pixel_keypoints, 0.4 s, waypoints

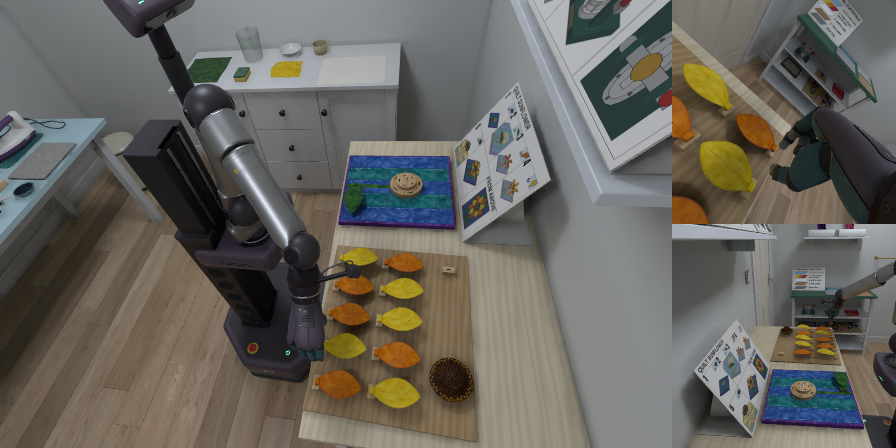R -34 274 776, 11 65 75, -2 76 -65, 12, tips 15 28 125, 15 66 126, 6 44 74, -10 40 66, -21 39 59. Base. Camera 883, -11 -62 -78

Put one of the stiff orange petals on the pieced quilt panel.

R463691499474712496472729502t500500500i500500500m500500500l500500500 B500500500
